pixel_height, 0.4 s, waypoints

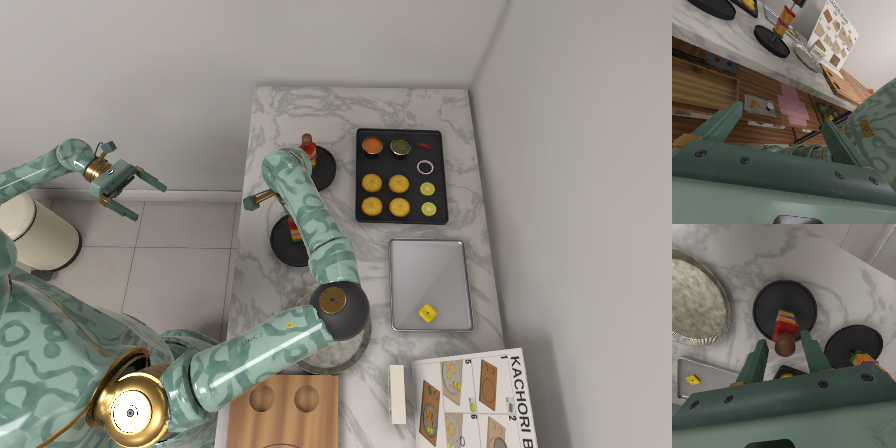R -85 885 402, 0 100 -1, -59 0 81, 46. L -474 971 483, 84 33 -43, -30 -39 -87, 110. Base. Camera 1039, 1 92 40, 100 -1 0

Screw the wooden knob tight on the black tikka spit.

R294214163500500500500 L147200068 B500500500
